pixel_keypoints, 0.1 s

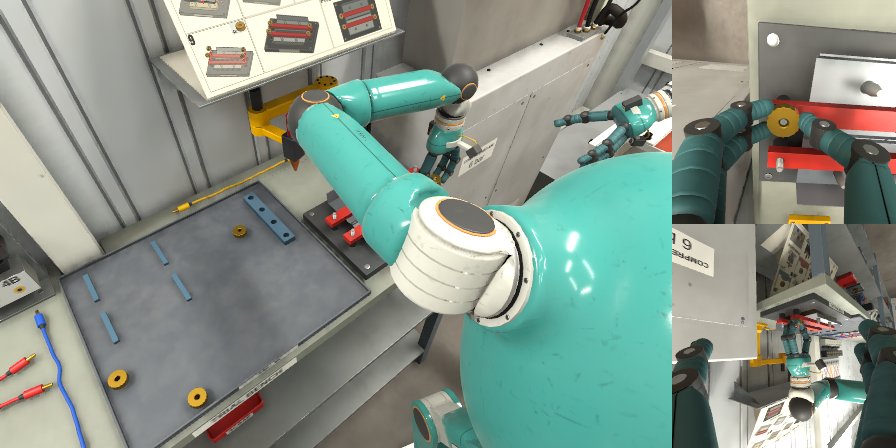R 525 -182 883, -83 36 42, -2 74 -67, 126, tips 0 -75 146, 12 74 147, -12 74 147. L 229 -106 923, 0 67 74, -76 48 -43, 21, tips 0 21 145, 12 -17 147, -12 -18 146. Base. Camera 683, 0 -67 -74

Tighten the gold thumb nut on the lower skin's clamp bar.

R796337500723348500747407500t500500500i500500500m500500500 L608365501591437499604423502t500502500i500498500m500498500
